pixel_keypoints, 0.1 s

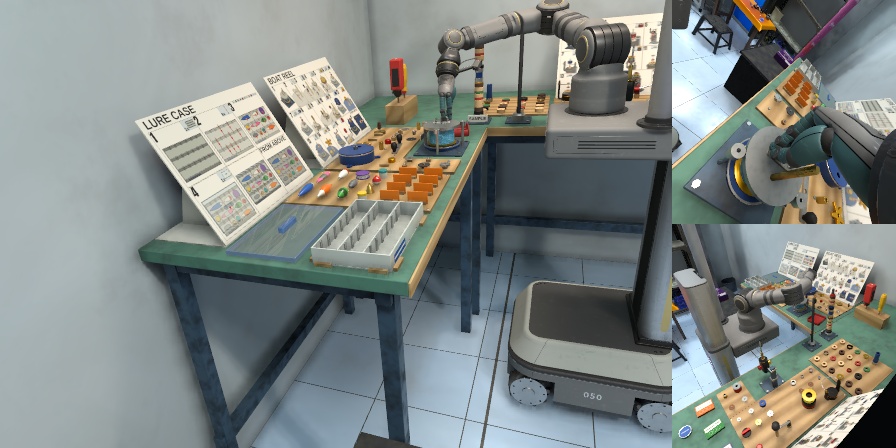R 322 -310 1365, 11 90 41, -43 42 -80, 0, tips 13 34 105, 19 40 105, 6 48 106. Base. Camera 1223, -11 -90 -42

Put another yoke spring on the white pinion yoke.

R609275500t500499500i500503500m500502500 B500500500
